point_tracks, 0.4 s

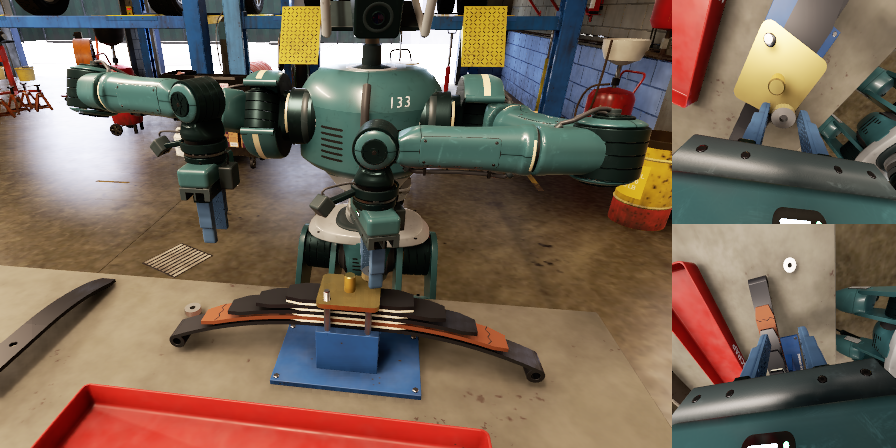R -200 7 714, 0 89 45, 13 -44 89, 40. L 56 77 687, 0 89 45, -20 -44 88, 39. Base. Camera 540, 0 -89 -45
0: (205.3, 158.2, 0.661)
1: (208.1, 235.9, 0.688)
2: (221.7, 219.7, 0.741)
10: (373.1, 202.3, 0.633)
11: (365.5, 261.3, 0.713)
12: (375.4, 281.2, 0.661)
base: (0.000, 0.000, 0.000)

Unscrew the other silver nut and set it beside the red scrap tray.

10: (373.4, 202.4, 0.633)
11: (364.2, 265.3, 0.702)
12: (376.6, 277.0, 0.671)
